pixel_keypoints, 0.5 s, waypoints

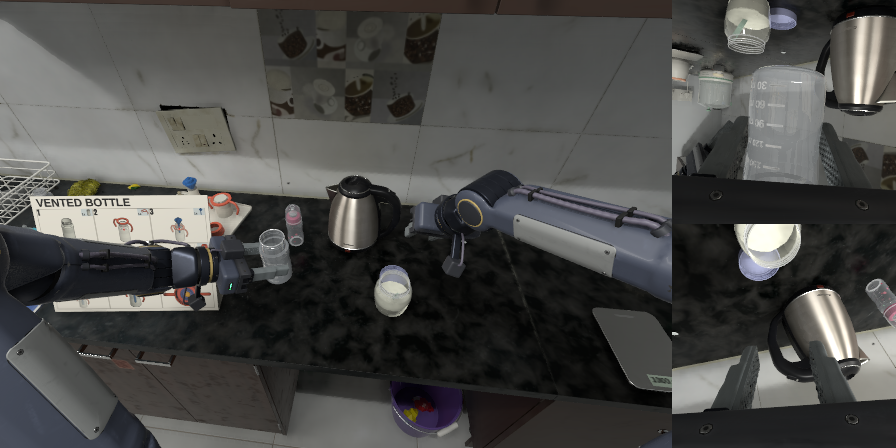R 175 19 659, -17 23 96, -98 -15 -14, 41. L -121 71 651, 82 -2 58, -47 -60 64, 56. Base. Head 7 43. Camera 738, 0 -73 -68

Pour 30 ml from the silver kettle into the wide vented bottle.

R575488571549497560526490532 L379559500435535495445568505 B500500500
